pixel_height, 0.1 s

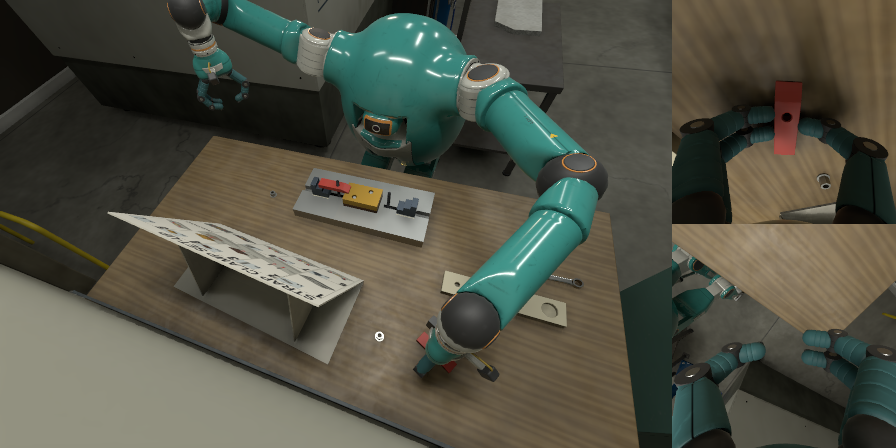R -343 496 731, 0 100 0, -94 0 -33, 36, tips 0 -27 129, 12 26 131, -12 25 131. L 140 657 107, 0 100 0, -75 0 -66, 22, tips 0 22 130, 12 -17 131, -12 -17 131. Base. Camera 660, -8 84 54, 100 9 0

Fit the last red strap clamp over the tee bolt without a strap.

R229103164500500500499t500499500i500500500m500501500 L435350002500500500484t500495497i500502498m500502498 B500500500
